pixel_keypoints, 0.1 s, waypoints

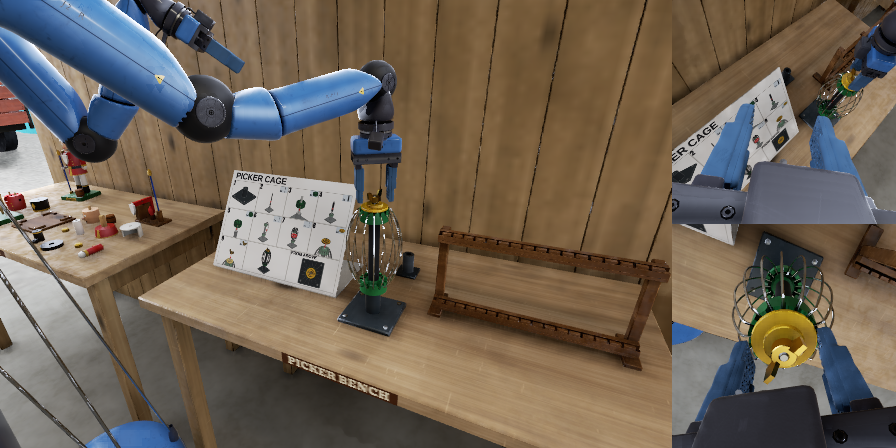R 82 -61 777, 3 92 40, 100 -6 7, 54. L -219 -352 813, 79 49 36, 18 38 -91, 49. Base. Camera 1309, -3 -92 -40

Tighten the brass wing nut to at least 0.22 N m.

R538369500528462468547448530 L350206500 B500500500
